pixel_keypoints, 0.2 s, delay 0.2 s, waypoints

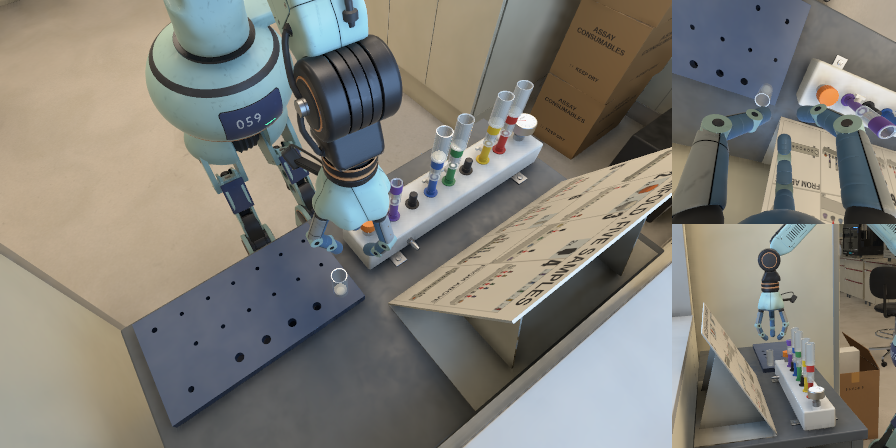R 25 20 553, 6 55 83, 91 -38 18, 35, tips 0 -25 146, 22 12 146, -22 13 146. Base. Camera 592, -5 -55 -83

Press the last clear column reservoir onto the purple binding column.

R495493542483574533520550534t500500500i500500500m500500500 B500500500
